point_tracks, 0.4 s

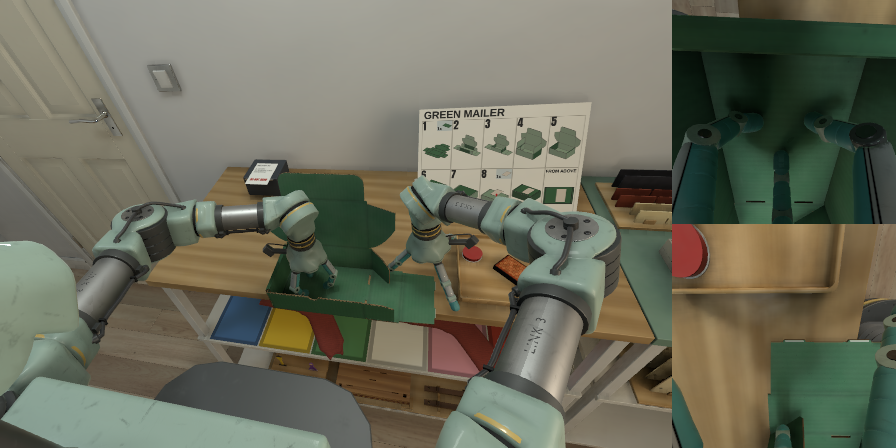R 226 121 824, 24 71 66, -65 62 -44, 142, tips 0 -109 127, 92 54 133, -93 52 133. L -56 146 860, 11 71 69, -35 -62 70, 47, tips 0 32 147, 27 -17 146, -25 -18 146. Base. Camera 1506, -11 -72 -69
0: (426.6, 239.7, 0.744)
1: (446.7, 251.4, 0.859)
2: (410.7, 297.9, 0.788)
3: (0.000, -0.109, 0.127)
4: (0.092, 0.054, 0.133)
5: (-0.093, 0.052, 0.133)
10: (304.1, 249.9, 0.777)
11: (308.6, 271.8, 0.884)
12: (316.7, 291.7, 0.837)
13: (0.000, 0.032, 0.147)
14: (0.027, -0.017, 0.146)
15: (-0.025, -0.018, 0.146)
base: (0.000, 0.000, 0.000)

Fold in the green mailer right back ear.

0: (396.5, 247.1, 0.742)
1: (425.7, 262.9, 0.845)
2: (374.7, 300.6, 0.797)
4: (0.096, 0.055, 0.128)
5: (-0.098, 0.058, 0.122)
10: (304.4, 254.6, 0.784)
11: (307.6, 273.9, 0.895)
12: (317.6, 298.8, 0.836)
13: (0.000, 0.033, 0.147)
14: (0.039, -0.029, 0.150)
15: (-0.030, -0.022, 0.148)
